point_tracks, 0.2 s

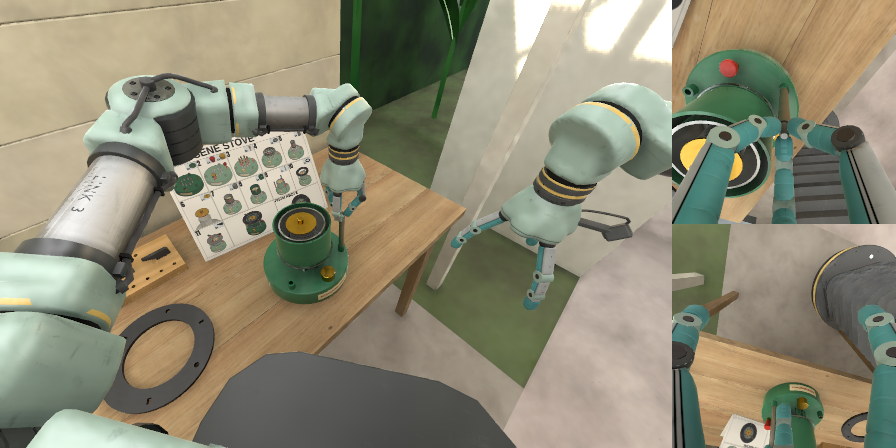R 296 61 469, 0 69 72, -84 39 -37, 142, tips 0 -82 147, 71 40 147, -71 40 147. L 14 -28 641, 0 70 72, 98 -16 16, 8, tips 0 12 146, 11 -6 146, -10 -6 146. Base. Camera 641, 0 -69 -72
0: (543.2, 207.3, 0.383)
1: (531.4, 238.9, 0.499)
2: (474.5, 279.4, 0.439)
3: (0.000, -0.082, 0.147)
4: (0.071, 0.040, 0.147)
5: (-0.071, 0.040, 0.147)
10: (342.2, 168.9, 0.555)
11: (346.7, 210.4, 0.643)
12: (335.2, 212.1, 0.638)
13: (0.000, 0.012, 0.146)
14: (0.011, -0.006, 0.146)
15: (-0.010, -0.006, 0.146)
base: (0.000, 0.000, 0.000)

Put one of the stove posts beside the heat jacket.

0: (543.1, 207.2, 0.383)
1: (531.4, 238.8, 0.499)
2: (474.5, 279.4, 0.439)
5: (-0.071, 0.041, 0.147)
10: (342.2, 166.2, 0.550)
11: (349.0, 208.0, 0.639)
12: (333.0, 210.5, 0.633)
13: (0.000, 0.018, 0.146)
14: (0.016, -0.009, 0.146)
15: (-0.015, -0.009, 0.146)
